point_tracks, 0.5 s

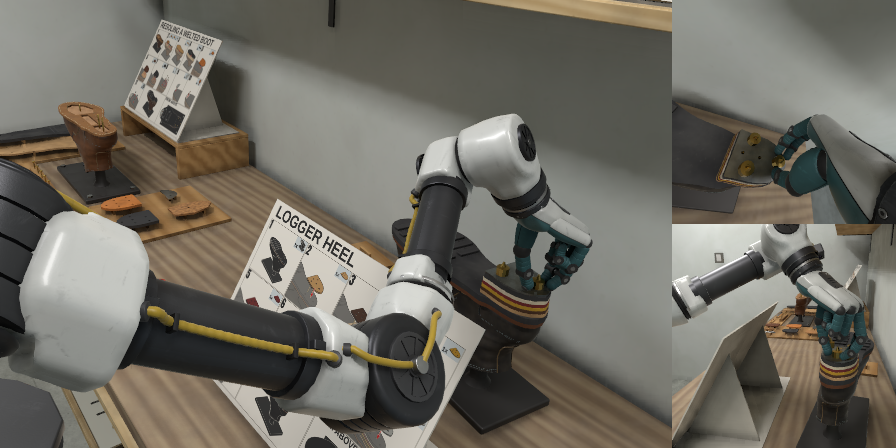R 277 75 830, -4 90 43, 96 -9 26, 17, tips 14 30 124, 24 62 125, 6 62 125, -10 43 56, -22 42 50. Base. Camera 658, 4 -90 -44
0: (555.6, 197.0, 0.778)
1: (526.5, 279.6, 0.825)
2: (550.5, 276.5, 0.835)
3: (0.014, 0.030, 0.124)
4: (0.024, 0.062, 0.125)
5: (0.006, 0.062, 0.125)
6: (-0.010, 0.043, 0.056)
7: (-0.022, 0.042, 0.050)
base: (0.000, 0.000, 0.000)

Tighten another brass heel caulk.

0: (555.5, 196.2, 0.777)
1: (537.0, 284.3, 0.812)
2: (538.4, 270.2, 0.847)
3: (0.014, 0.029, 0.124)
4: (0.024, 0.064, 0.125)
5: (0.006, 0.064, 0.125)
6: (-0.010, 0.041, 0.062)
7: (-0.021, 0.041, 0.055)
